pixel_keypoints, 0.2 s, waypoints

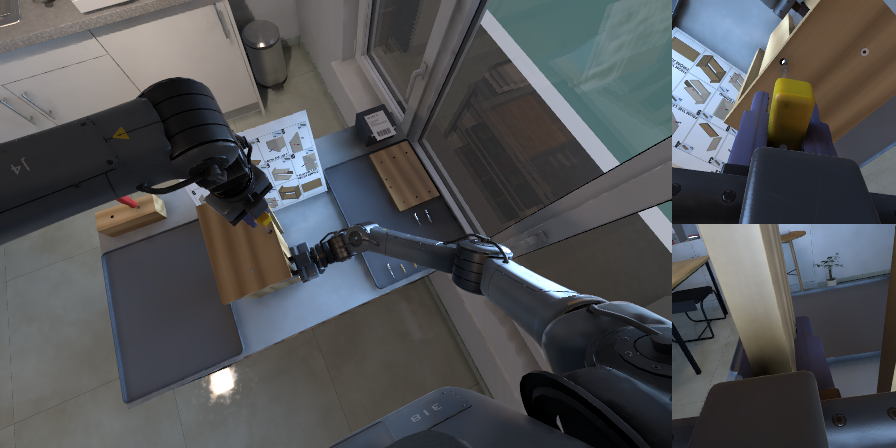R -174 139 770, -92 36 -12, -38 -87 30, 20. L -158 -20 570, 0 33 95, -63 73 -25, 26. Base. Camera 964, 0 -33 -94

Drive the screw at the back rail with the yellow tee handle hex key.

R476551500435582503433572495 L400445499420492503419478494 B501500500
